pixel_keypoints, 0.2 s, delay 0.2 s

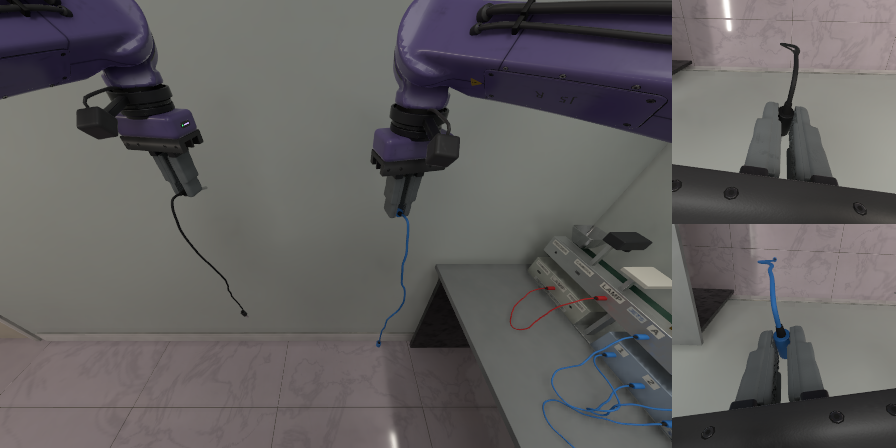R 102 -29 375, -1 76 64, -97 14 -18, 13. L -263 -66 396, 0 77 64, -99 -10 12, 12. Base. Head 0 38. Camera 786, 0 -78 -62

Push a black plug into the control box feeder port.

R578363477567473480556476486 L311333478344443481355444485 B509500490 E500500
